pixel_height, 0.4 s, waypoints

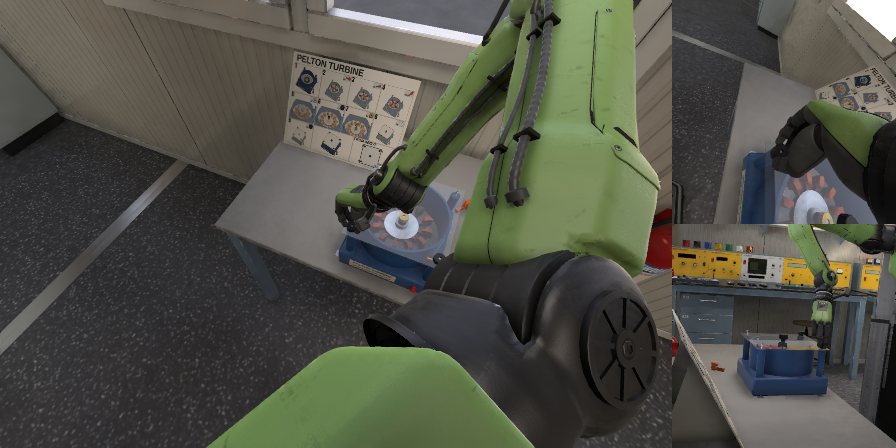R 38 572 365, 6 100 -8, -64 10 77, 17, tips 16 29 124, 24 62 126, 6 61 125, -10 42 58. Base. Head -37 57. Camera 748, 0 84 54, 100 0 0

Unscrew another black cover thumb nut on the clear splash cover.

R352223176503471508484t500520494i498488496m500492496r500500498 B500500500
